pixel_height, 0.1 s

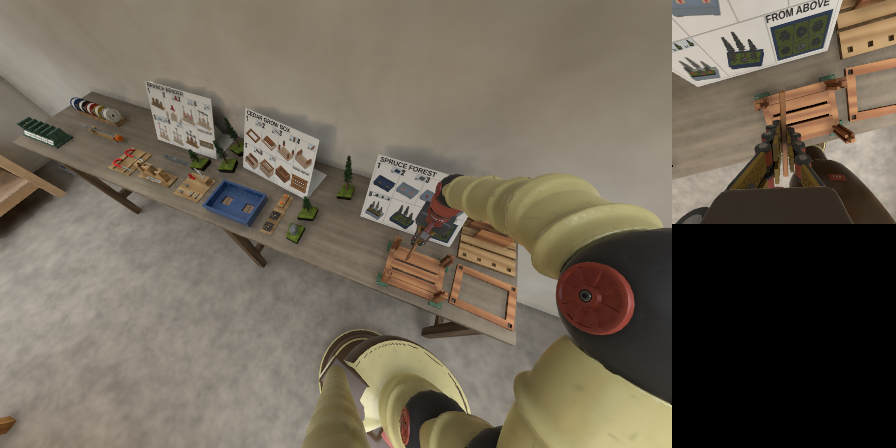R 287 706 323, 1 100 0, 82 -1 -57, 7. Base. Camera 928, 0 88 48, 100 0 0

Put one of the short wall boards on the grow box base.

R403243202500481501493 B500500500
